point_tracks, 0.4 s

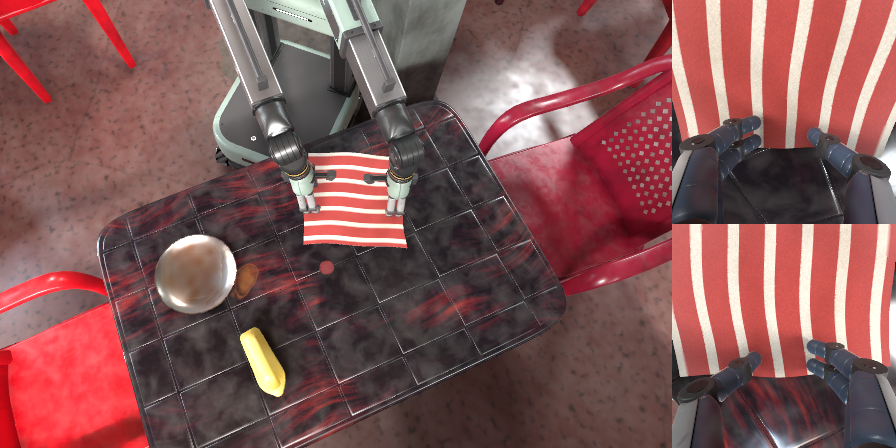R -58 -75 1216, 19 34 92, -3 94 -34, 49, tips 0 -33 145, 12 33 146, -12 33 146. L 147 -67 1215, -1 34 94, 4 -94 34, 50, tips 0 34 145, 12 -33 146, -12 -33 146. Camera 1860, 0 -34 -94
0: (300.5, 173.8, 1.106)
1: (313.1, 181.8, 1.228)
2: (311.8, 206.4, 1.204)
3: (0.000, -0.033, 0.145)
4: (0.012, 0.033, 0.146)
5: (-0.012, 0.033, 0.146)
10: (398.2, 176.8, 1.102)
11: (391.9, 184.7, 1.227)
12: (392.0, 209.7, 1.203)
13: (0.000, 0.034, 0.145)
14: (0.012, -0.033, 0.146)
15: (-0.012, -0.033, 0.146)

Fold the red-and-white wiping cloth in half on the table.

0: (300.4, 174.1, 1.107)
1: (313.1, 182.1, 1.230)
2: (311.7, 206.7, 1.206)
3: (0.000, -0.034, 0.145)
10: (398.0, 177.4, 1.104)
11: (391.8, 185.0, 1.229)
12: (391.9, 210.3, 1.204)
13: (0.000, 0.035, 0.145)
